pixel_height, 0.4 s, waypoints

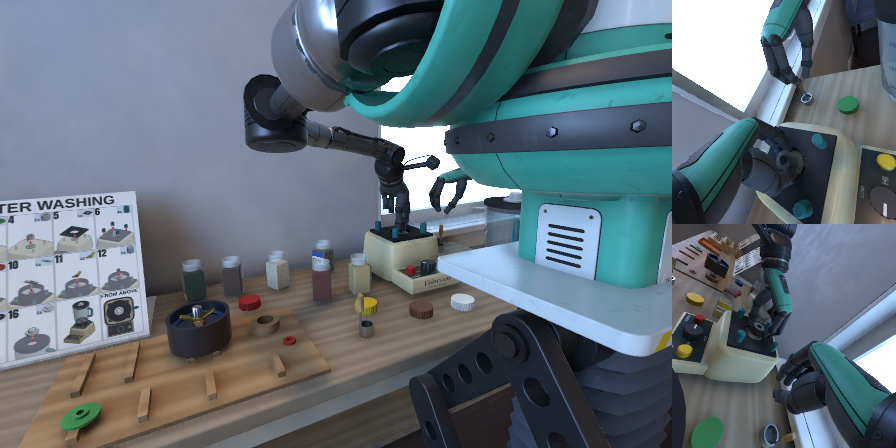R 306 193 942, -26 96 2, -96 -26 6, 10, tips 15 35 124, 21 59 125, 4 60 125, -12 60 122, -27 62 109. L 168 218 865, 0 100 0, -35 0 -94, 22, tips 15 -28 124, 24 -64 125, 6 -66 125, -10 -42 56, -22 -42 51. Base. Camera 343, -1 24 97, 100 3 0

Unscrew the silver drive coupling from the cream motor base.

R442207150500500500501t500500500i500500500m500500500r500500500l500500500 L399223126500452501485t501480494i498511496m500510496r500500501l501501501 B500500500
